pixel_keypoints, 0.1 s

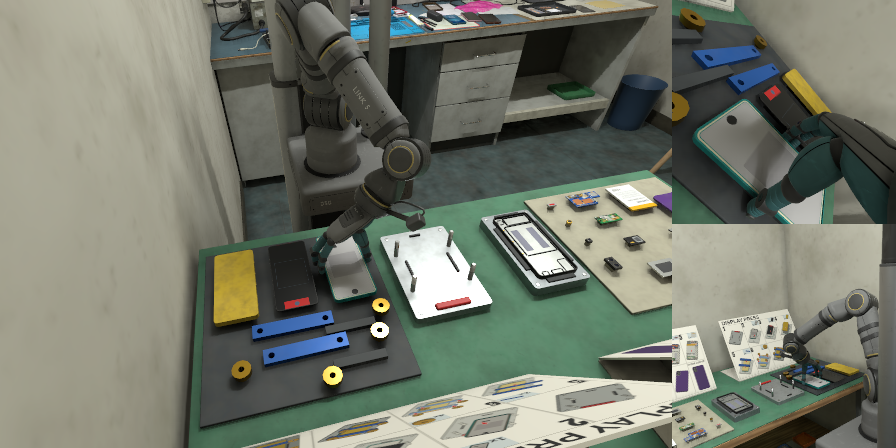R 15 68 698, 2 75 66, -97 18 -18, 73, tips 13 -4 105, 18 82 105, 4 81 105. Base. Camera 1337, -4 -75 -66

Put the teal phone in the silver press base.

R506478500528549498487562502t500510500i499492500m500498500 B500500500
